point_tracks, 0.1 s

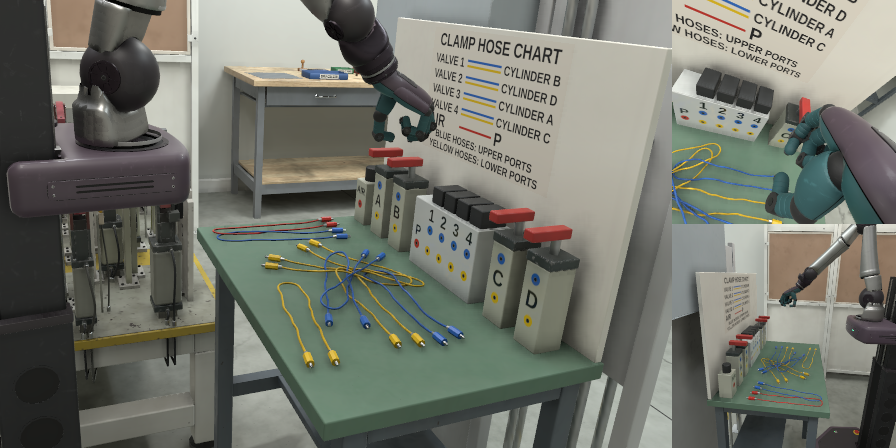R 108 -132 1073, -10 85 51, 99 2 16, 11, tips 17 28 106, 18 64 106, 6 44 73, -10 40 65, -21 39 59. Base. Camera 1393, 7 -94 -33
0: (411.1, 74.0, 1.011)
1: (390.6, 143.7, 1.070)
2: (408.7, 144.4, 1.075)
3: (0.017, 0.028, 0.106)
4: (0.018, 0.064, 0.106)
5: (0.006, 0.044, 0.073)
6: (-0.010, 0.040, 0.065)
7: (-0.021, 0.039, 0.059)
base: (0.000, 0.000, 0.000)

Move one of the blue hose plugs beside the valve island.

0: (404.3, 95.6, 1.052)
1: (386.2, 160.1, 1.117)
2: (403.1, 161.0, 1.119)
3: (0.017, 0.030, 0.105)
4: (0.018, 0.062, 0.106)
5: (0.006, 0.043, 0.073)
6: (-0.010, 0.040, 0.066)
